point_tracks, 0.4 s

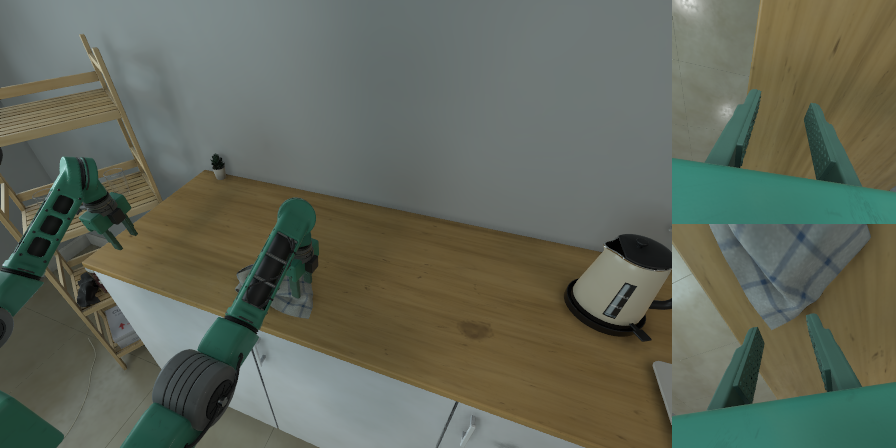R -90 172 921, -1 78 63, 47 -55 69, 47. L -616 50 1012, 6 71 70, 35 -67 65, 48. Base. Camera 1655, -3 -77 -63
0: (298.6, 254.9, 0.846)
1: (294.3, 296.0, 0.898)
2: (307.9, 278.9, 0.945)
10: (104.2, 209.8, 0.928)
11: (134.2, 231.9, 1.035)
12: (116.8, 248.2, 0.990)
base: (0.000, 0.000, 0.000)

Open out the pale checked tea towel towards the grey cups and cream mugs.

0: (296.4, 255.7, 0.843)
1: (295.1, 297.1, 0.895)
2: (306.0, 278.6, 0.943)
10: (104.2, 209.8, 0.928)
11: (134.2, 231.8, 1.035)
12: (116.8, 248.2, 0.990)
